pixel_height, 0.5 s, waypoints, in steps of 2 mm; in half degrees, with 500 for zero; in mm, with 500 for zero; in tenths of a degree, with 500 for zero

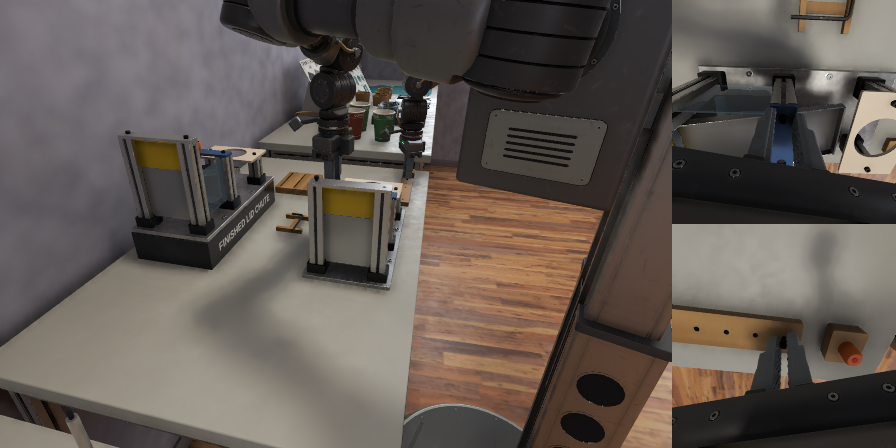R 241 466 1226, 0 100 1, -11 -1 99, 9. L -5 343 839, 0 100 0, 42 0 91, 20. Base. Camera 1301, 0 47 88, 100 -1 0

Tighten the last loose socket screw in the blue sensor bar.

R407173418500500500491 L332182479500363500500 B500500500
